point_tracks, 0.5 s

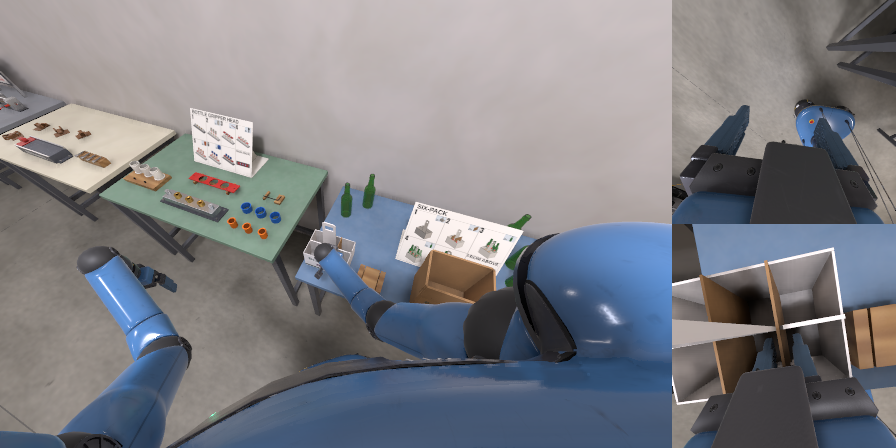R -6 152 1013, 16 21 96, 94 28 -21, 26. L -599 226 747, 0 59 80, 96 -23 17, 94. Base. Head -16 54. Camera 988, 0 -59 -80
0: (328.8, 254.6, 0.897)
1: (328.9, 255.1, 1.018)
2: (338.5, 258.3, 1.008)
10: (128.7, 276.2, 0.650)
11: (173.8, 286.1, 0.756)
12: (136.4, 295.5, 0.737)
base: (0.000, 0.000, 0.000)
head: (-0.285, 0.935)

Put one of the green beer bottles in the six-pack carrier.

0: (329.0, 246.4, 0.841)
1: (329.1, 248.0, 0.962)
2: (339.2, 251.3, 0.952)
10: (128.7, 276.2, 0.650)
11: (173.8, 286.0, 0.756)
12: (136.4, 295.5, 0.737)
